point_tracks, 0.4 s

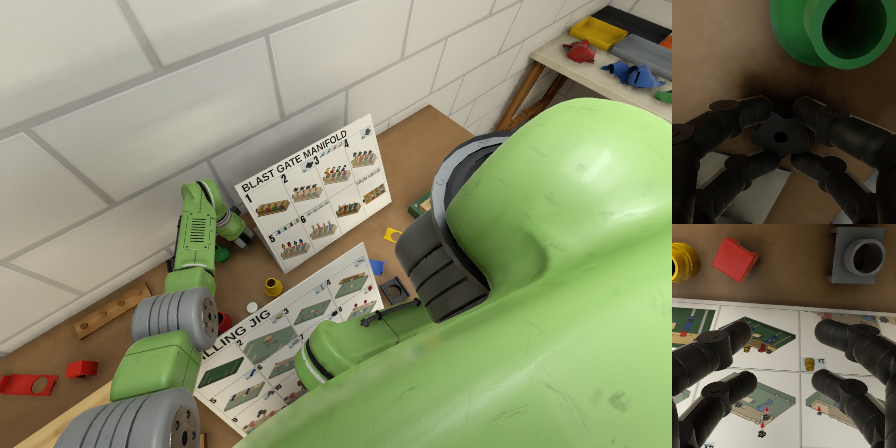R -6 298 590, 0 50 86, -76 57 -33, 37, tips 18 -27 146, 18 27 146, -18 26 147, -18 -26 146. L -286 45 893, 7 41 91, -83 -48 28, 11, tips 19 12 144, 18 -15 145, -18 -10 144, -18 13 145. Base. Camera 818, 0 -50 -86
0: (331.7, 366.4, 0.486)
1: (342.8, 360.9, 0.599)
2: (321.1, 381.9, 0.580)
3: (0.018, -0.027, 0.146)
4: (0.018, 0.027, 0.146)
5: (-0.018, 0.026, 0.147)
6: (-0.018, -0.026, 0.146)
10: (224.6, 221.4, 0.784)
11: (237.1, 235.3, 0.898)
12: (244.7, 240.3, 0.889)
13: (0.019, 0.012, 0.144)
14: (0.018, -0.015, 0.145)
15: (-0.018, -0.010, 0.144)
16: (-0.018, 0.013, 0.145)
base: (0.000, 0.000, 0.000)

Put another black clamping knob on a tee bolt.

0: (331.7, 366.5, 0.486)
1: (342.8, 361.0, 0.599)
2: (321.1, 381.9, 0.580)
6: (-0.018, -0.027, 0.146)
10: (220.2, 215.5, 0.761)
11: (235.2, 232.1, 0.872)
12: (240.2, 235.3, 0.867)
13: (0.019, 0.010, 0.144)
14: (0.018, -0.005, 0.141)
15: (-0.018, -0.007, 0.143)
16: (-0.018, 0.005, 0.142)
